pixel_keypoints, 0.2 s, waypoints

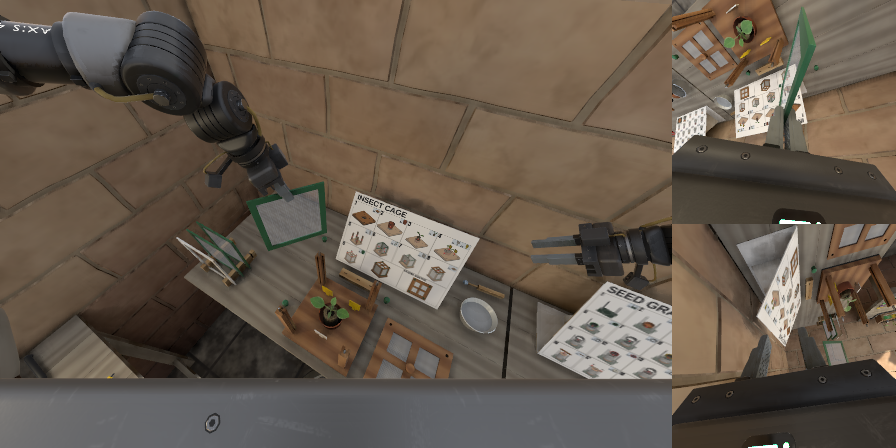R 489 66 541, -62 16 77, -50 68 -54, 38. L -112 -68 512, 32 49 81, -37 -73 58, 4. Base. Head 0 52. Camera 830, 0 -62 -79

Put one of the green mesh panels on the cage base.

R778533500700526500700553500 L435397480465456468465465474 B500500500
